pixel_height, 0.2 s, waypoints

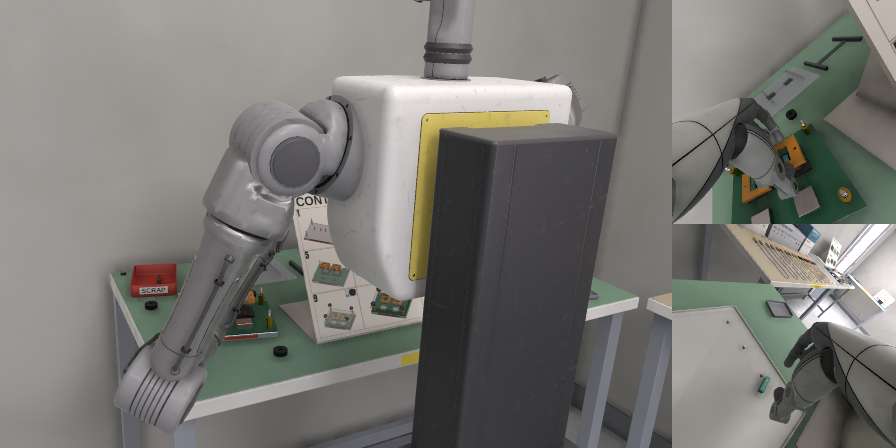R 364 508 1514, 0 100 0, 81 0 -58, 21, tips 16 25 122, 17 76 124, 7 47 80, -11 43 71. L -168 528 1185, 8 100 3, 25 1 -97, 22, tips 16 -25 122, 18 -77 124, 7 -49 68, -11 -47 61. Base. Camera 589, 1 30 96, 100 -4 0

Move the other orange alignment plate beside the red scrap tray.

R468243080500500500501t500500500i500500500m500500500r500500500 L240291065500500500485t501490497i501510497m500500500r500500500 B500500500
